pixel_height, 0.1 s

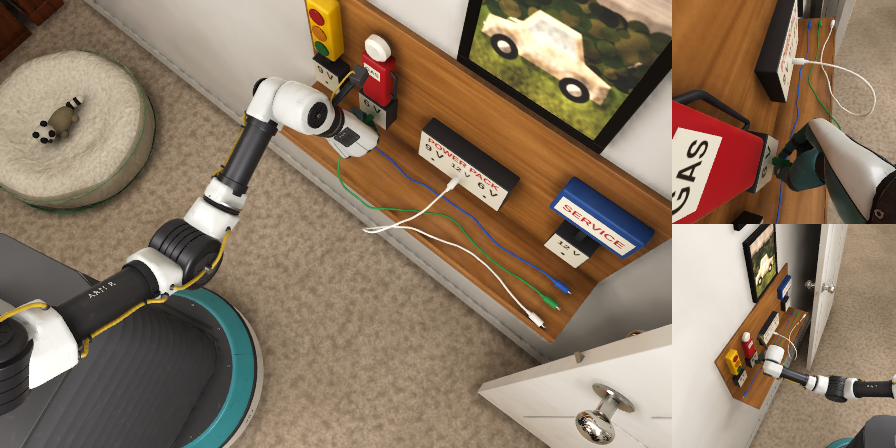R -13 999 548, 13 71 69, 61 49 -62, 0, tips 14 38 124, 16 59 126, 7 45 63, -10 43 56, -22 42 51. Base. Camera 1105, -7 95 32, 100 7 0

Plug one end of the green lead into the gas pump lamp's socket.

R367117108501500500501t508521491i505476490m500500500r500500500l500500500 B500500500
